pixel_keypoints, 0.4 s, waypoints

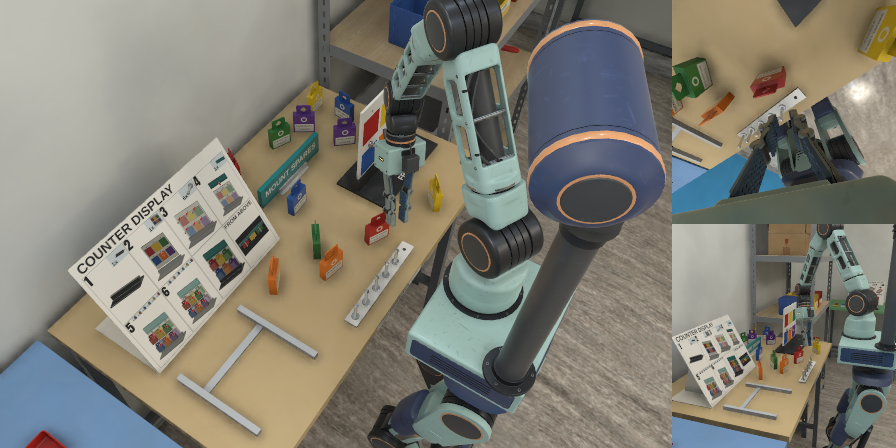R 139 -22 1389, 2 85 53, 87 -27 41, 22. Base. Camera 2018, 0 -62 -79

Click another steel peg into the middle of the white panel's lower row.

R550446509551523500566513497 B500500500
